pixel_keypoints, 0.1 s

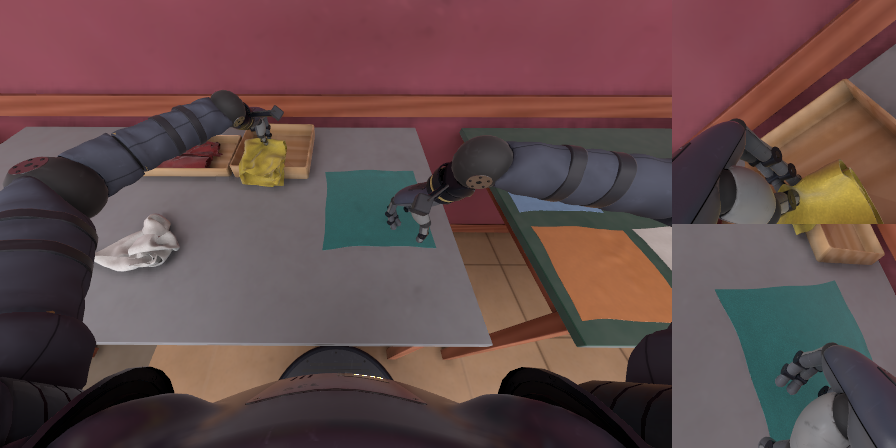R 163 14 512, 16 73 67, -59 -47 65, 52, tips 15 13 124, 24 80 126, 6 80 125, -10 40 66, -22 39 59. L -223 -272 715, 0 40 92, 0 92 -40, 0, tips 14 -37 124, 24 -49 125, 6 -50 126, -10 -43 56, -22 -42 51. Base. Head 0 54. Camera 521, 0 -58 -81

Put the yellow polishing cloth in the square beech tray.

R573441500582518505559497496t500500500i500500500r500500500l501500500 L420322532431372531432365529t502485495i498505498m500507496r500500500l501501501 B500500500
